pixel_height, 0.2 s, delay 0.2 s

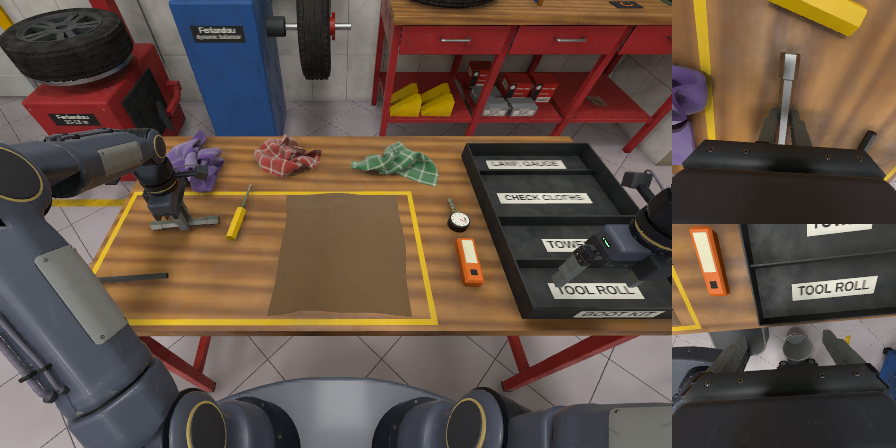R 432 466 246, 0 100 0, 100 0 0, 110. L -370 600 474, 0 100 0, 13 0 -99, 18. Base. Head 0 52. Camera 617, 0 79 61, 100 0 0

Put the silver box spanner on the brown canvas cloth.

R595278151500500500500 L179210058500500500482 B500500500
